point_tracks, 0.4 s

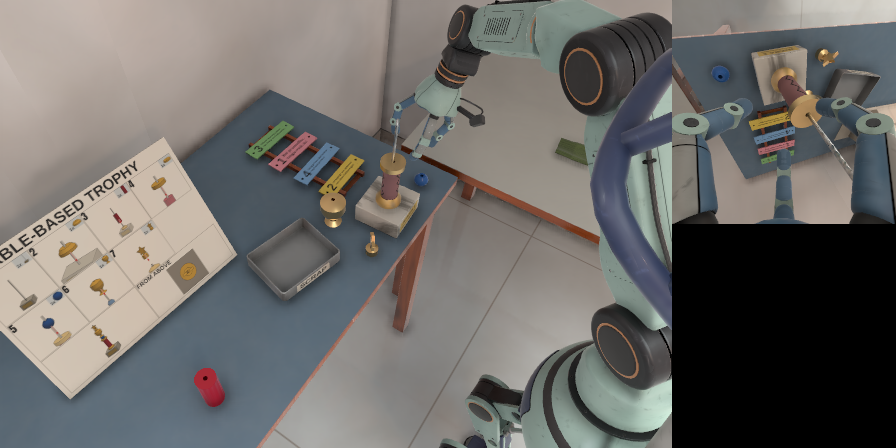R 164 -172 1104, -32 67 67, -87 7 -49, 76, tips 0 -46 146, 40 23 146, -40 23 147. Base. Camera 976, 0 -61 -79
0: (440.0, 91.9, 1.024)
1: (431.9, 140.4, 1.127)
2: (395.0, 140.0, 1.080)
3: (0.000, -0.046, 0.146)
4: (0.040, 0.023, 0.146)
5: (-0.040, 0.023, 0.147)
base: (0.000, 0.000, 0.000)

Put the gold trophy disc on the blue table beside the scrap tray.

0: (434.6, 100.9, 1.023)
1: (424.5, 149.4, 1.125)
2: (387.4, 146.9, 1.076)
3: (0.000, -0.046, 0.147)
5: (-0.039, 0.023, 0.147)
